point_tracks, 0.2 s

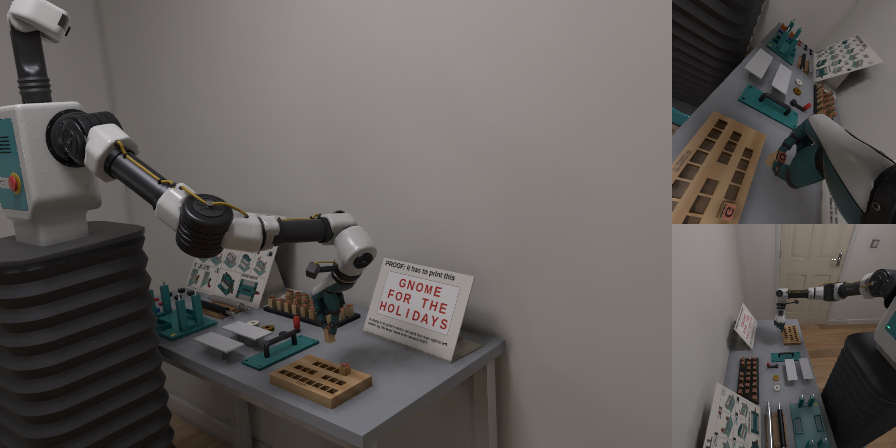R -16 236 1342, 8 98 18, -59 -10 80, 5, tips 15 33 124, 16 60 126, 7 45 63, -10 43 56, -22 42 51. Base. Camera 595, -8 -98 -20
0: (323.5, 275.7, 1.321)
1: (331.3, 327.7, 1.333)
2: (325.0, 325.1, 1.352)
3: (0.015, 0.033, 0.124)
4: (0.016, 0.060, 0.126)
5: (0.007, 0.045, 0.063)
6: (-0.010, 0.043, 0.056)
7: (-0.022, 0.042, 0.051)
base: (0.000, 0.000, 0.000)

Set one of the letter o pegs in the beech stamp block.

0: (322.3, 287.4, 1.279)
1: (330.2, 340.2, 1.295)
2: (324.0, 338.2, 1.309)
3: (0.018, 0.050, 0.118)
4: (0.019, 0.042, 0.119)
5: (0.007, 0.045, 0.062)
7: (-0.021, 0.041, 0.051)
